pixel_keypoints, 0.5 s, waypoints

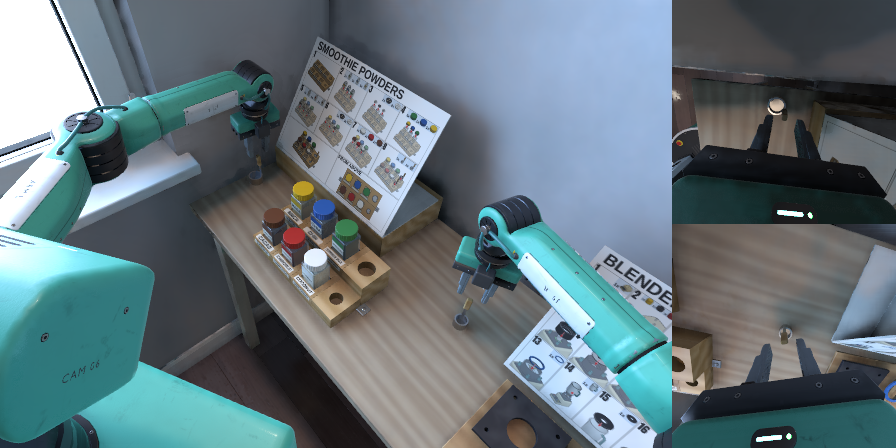R 270 132 839, -3 66 75, 90 35 -27, 36. L -204 -195 1118, -9 58 81, 82 -42 40, 33. Base. Camera 1624, 2 -66 -75

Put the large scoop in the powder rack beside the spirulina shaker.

R654544500622591500650608500 L420342514429390512414398515 B500500500
